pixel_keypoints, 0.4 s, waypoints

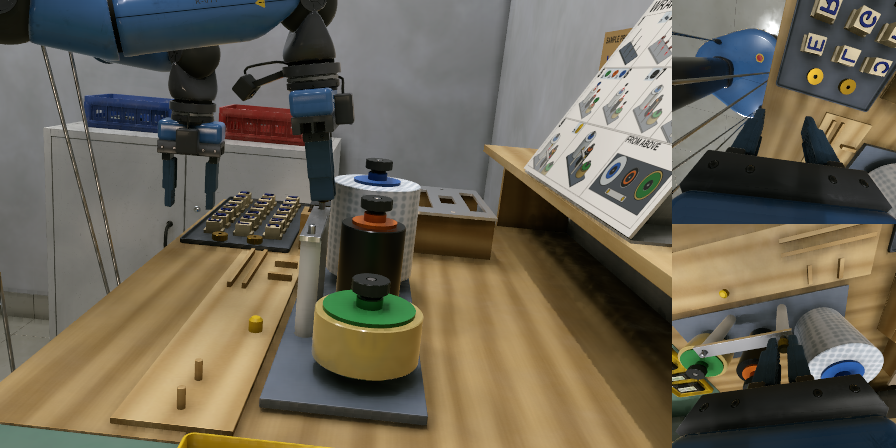R -16 -44 794, 9 97 23, 7 -23 97, 15. L -230 -39 1002, -9 97 24, 100 8 5, 52. Base. Camera 303, 8 -97 -24

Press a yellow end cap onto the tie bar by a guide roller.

R477308502485455511486450493 L357348500377464500331459500 B500500500
